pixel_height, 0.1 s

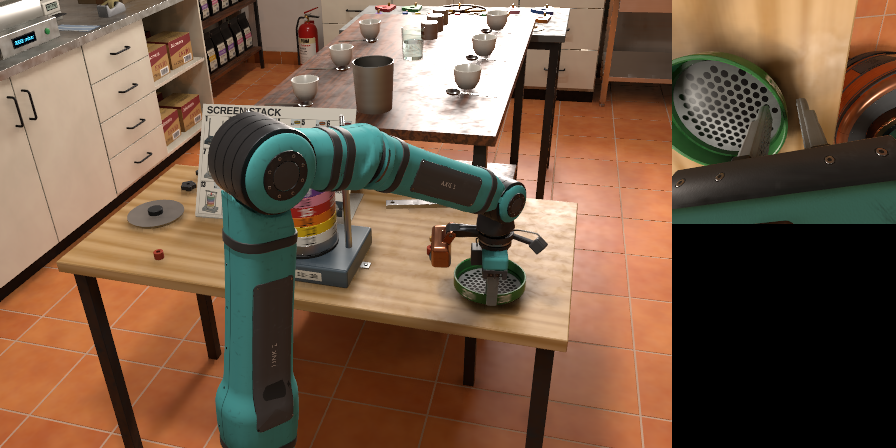R 271 843 1159, -1 100 0, -15 0 -99, 30. Base. Camera 876, -3 49 87, 100 6 0

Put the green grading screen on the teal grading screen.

R490295027 B500500500
